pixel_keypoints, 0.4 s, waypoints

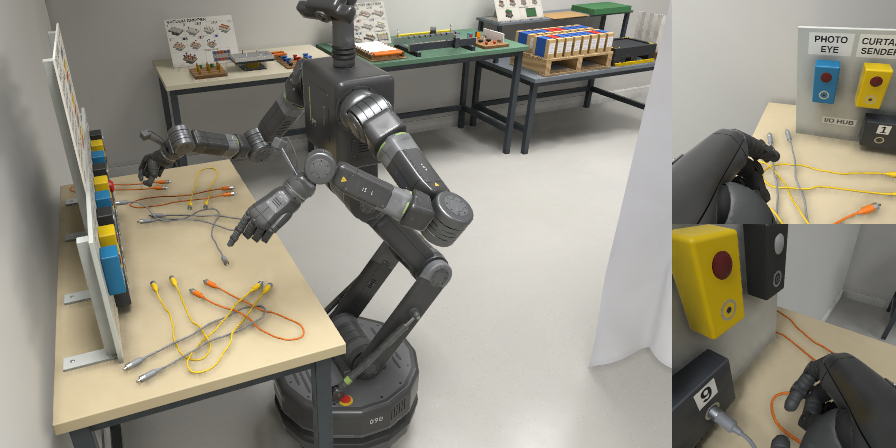R -619 -128 1869, -43 89 16, -54 -40 74, 12, tips 16 28 106, 17 66 108, 6 43 72, -10 41 62, -21 39 56. L -191 17 1309, -42 57 71, 62 -39 68, 72, tips 15 12 123, 15 -106 124, 6 -44 74, -10 -40 66, -21 -39 59. Base. Camera 880, -2 -88 -48

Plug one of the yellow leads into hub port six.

R336374525332430516322427513t501500500i500500500m500501502r500500504l500500503 L433463500428499498401522502t500500500i500500500m500500500r500500500l500500500 B500500500
